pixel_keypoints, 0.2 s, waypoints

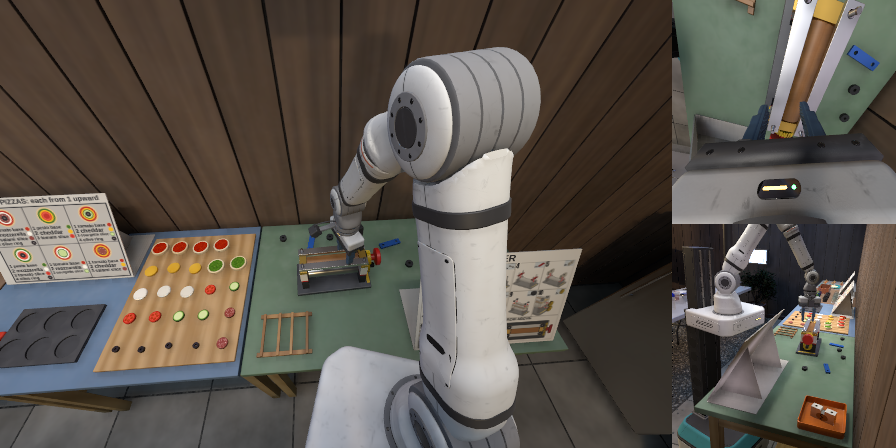R 27 87 759, 0 65 76, -45 -68 58, 44. Base. Camera 810, 0 -65 -76

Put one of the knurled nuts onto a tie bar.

R533497518536544522520526510 B500500500
